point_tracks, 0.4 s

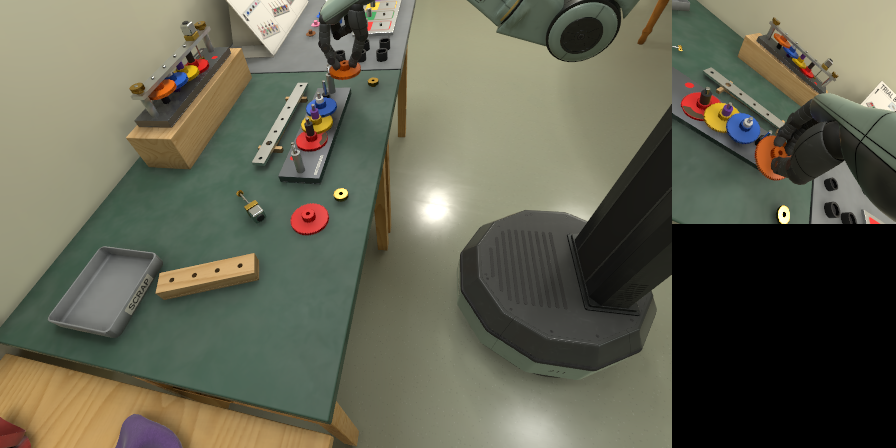R 20 -374 765, 9 60 80, -97 -12 20, 14, tips 20 39 148, 31 73 150, 8 71 149, -14 52 67. Base. Camera 1310, -15 -61 -78
0: (339.7, -0.7, 0.670)
1: (351.1, 59.0, 0.762)
2: (336.4, 58.6, 0.768)
3: (0.020, 0.039, 0.148)
4: (0.031, 0.073, 0.150)
5: (0.008, 0.071, 0.149)
6: (-0.014, 0.052, 0.067)
base: (0.000, 0.000, 0.000)

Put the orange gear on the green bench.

0: (357.4, 6.8, 0.686)
1: (363.8, 64.3, 0.779)
2: (355.1, 64.1, 0.783)
3: (0.021, 0.049, 0.146)
4: (0.030, 0.069, 0.148)
5: (0.008, 0.067, 0.148)
